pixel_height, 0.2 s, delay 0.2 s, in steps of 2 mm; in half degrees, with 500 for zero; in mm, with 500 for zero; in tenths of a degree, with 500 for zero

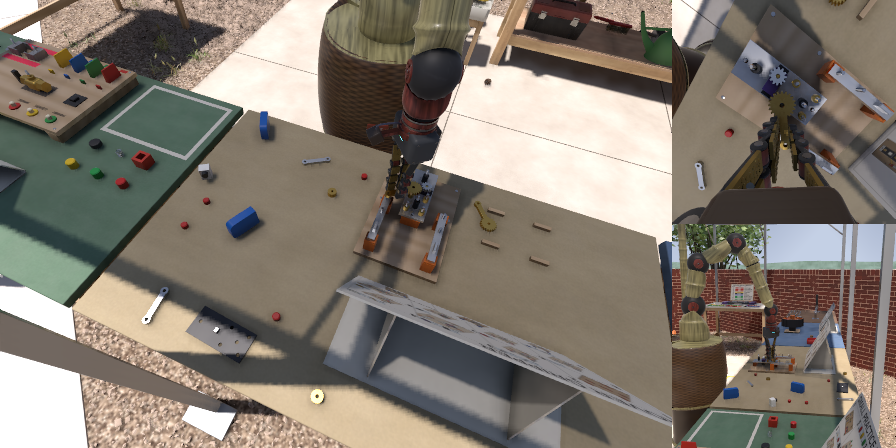R 160 569 476, 0 100 0, 28 0 -96, 12. Base. Camera 1501, 3 83 55, 100 -4 0

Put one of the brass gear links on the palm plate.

R397188464500500500488 B500500500
